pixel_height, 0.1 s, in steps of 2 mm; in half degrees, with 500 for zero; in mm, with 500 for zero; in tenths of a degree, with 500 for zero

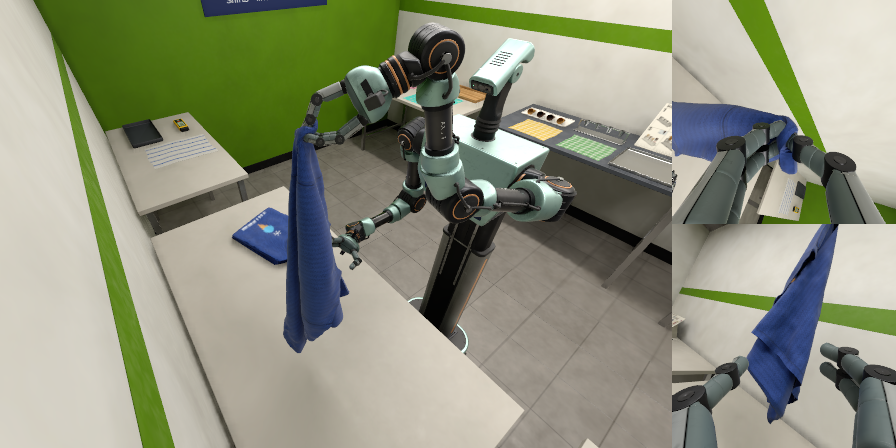R 11 753 678, -27 -35 -90, -82 -40 40, 78, tips 0 -48 146, 12 47 147, -12 48 147. L -45 237 513, -86 50 -12, -52 -84 19, 0, tips 0 7 146, 12 -6 148, -12 -6 148. Base. Camera 1895, 0 67 75, 100 0 0

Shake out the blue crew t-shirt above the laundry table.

R339259570497507516497t500502500i500497500m500497500 L309124833500500500500t500467479i500526486m500526485 B500500500
